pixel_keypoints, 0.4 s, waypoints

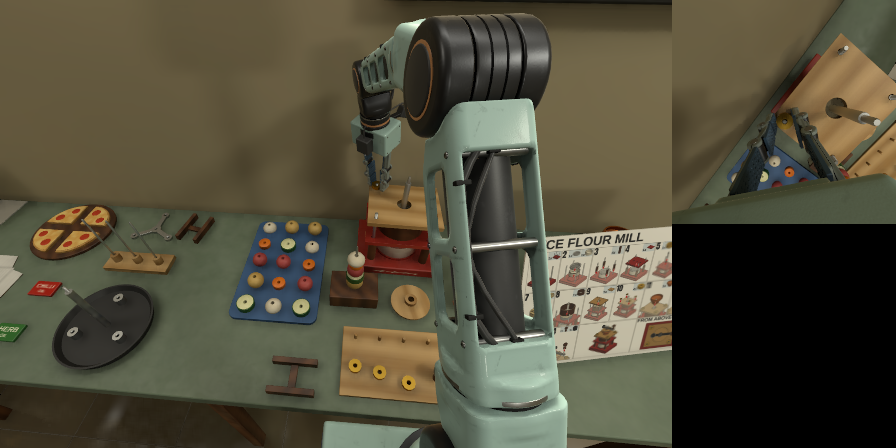R 109 -115 797, 14 58 80, 74 47 -47, 27. Base. Head 4 46. Camera 706, 0 -69 -72

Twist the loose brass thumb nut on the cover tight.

R536373513540427501542441495
